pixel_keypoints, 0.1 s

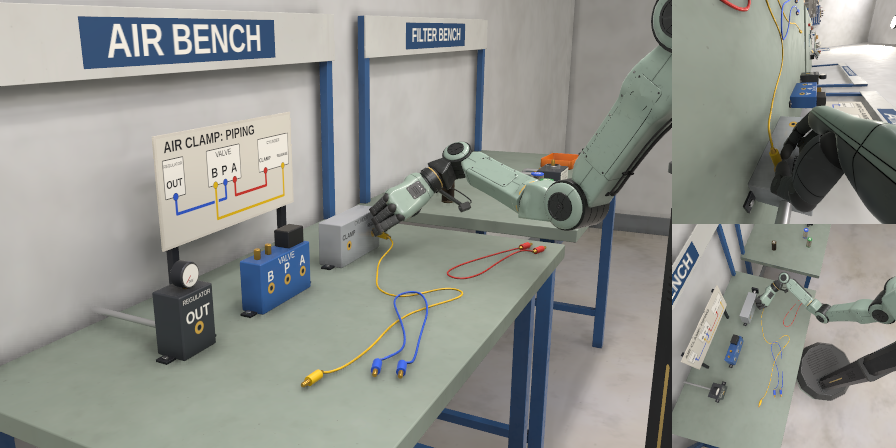R 97 17 1639, -65 57 50, -49 20 -85, 1, tips 23 39 129, 25 65 131, 8 54 76, -14 52 67. Base. Camera 500, -2 -96 -26

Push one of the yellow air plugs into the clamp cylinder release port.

R573466500540508499537511502t501508497i501492496m500500501r500500500
